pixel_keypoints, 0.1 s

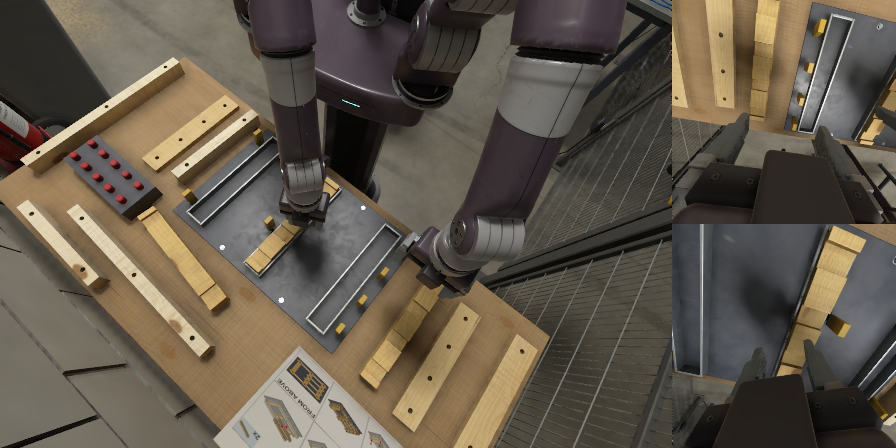R -70 -8 720, -7 35 93, -98 -21 1, 55. L 159 89 569, -7 35 93, -77 -62 17, 94. Base. Camera 768, 7 -35 -93

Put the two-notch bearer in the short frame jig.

R444465493465500497433495491 L611546500 B500500500
